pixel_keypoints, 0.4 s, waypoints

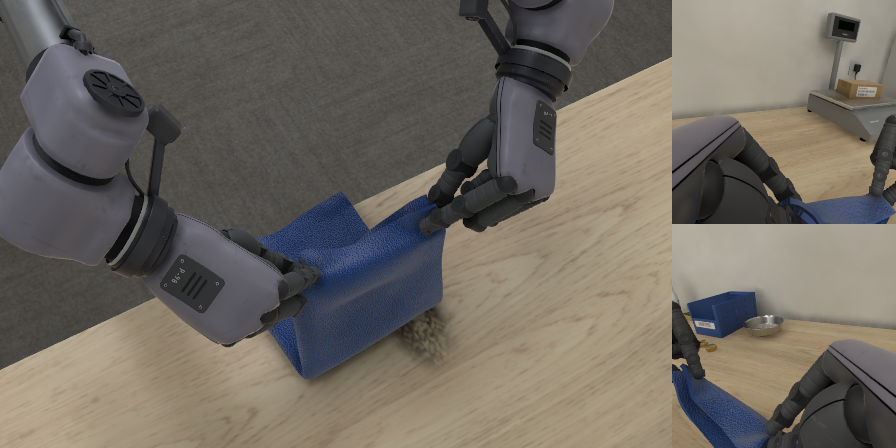R -30 45 678, 50 7 86, 65 63 -43, 0, tips 12 39 125, 21 51 126, 5 45 63, -12 43 56, -28 40 50. L 88 -6 694, -66 60 44, -29 -75 59, 0, tips 12 -39 126, 21 -53 126, 5 -45 63, -12 -43 55, -28 -40 51. Base. Camera 740, 5 -50 -87

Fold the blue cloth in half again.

R347562541438565528451585525t504514495i499486495m500500500r500500500l500499501 L664342543567472531574493530t504482494i498516493
